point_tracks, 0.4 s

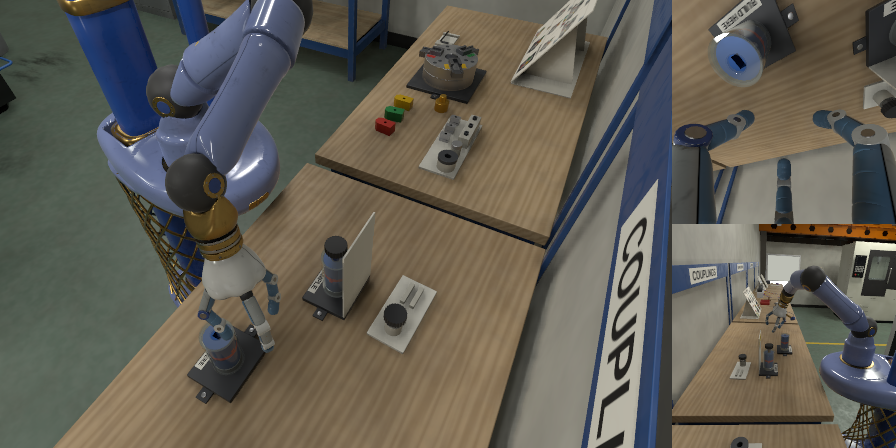R -125 160 668, 20 84 50, 98 -19 -8, 74, tips 0 -46 146, 39 22 146, -39 22 146. Base. Camera 783, -1 -66 -75
0: (229.3, 264.6, 0.608)
1: (225.3, 331.1, 0.671)
2: (283.8, 320.9, 0.664)
3: (0.000, -0.046, 0.146)
4: (0.039, 0.022, 0.146)
5: (-0.039, 0.022, 0.146)
base: (0.000, 0.000, 0.000)

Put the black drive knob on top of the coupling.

0: (289.2, 277.4, 0.580)
1: (286.9, 346.3, 0.644)
2: (342.1, 316.0, 0.660)
4: (0.040, 0.023, 0.146)
5: (-0.038, 0.022, 0.146)
